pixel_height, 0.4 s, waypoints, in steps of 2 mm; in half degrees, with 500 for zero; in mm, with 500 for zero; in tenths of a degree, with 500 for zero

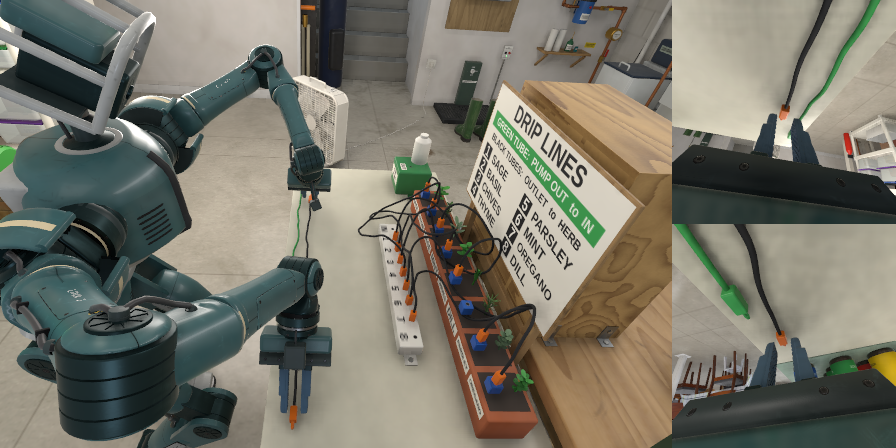R -34 606 275, 0 82 -57, 100 0 0, 21. L -40 602 863, -1 83 55, -100 0 -1, 21. Base. Camera 1435, 4 64 77, 100 -6 0

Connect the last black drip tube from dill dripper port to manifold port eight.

R293405408 L309197409503500500500
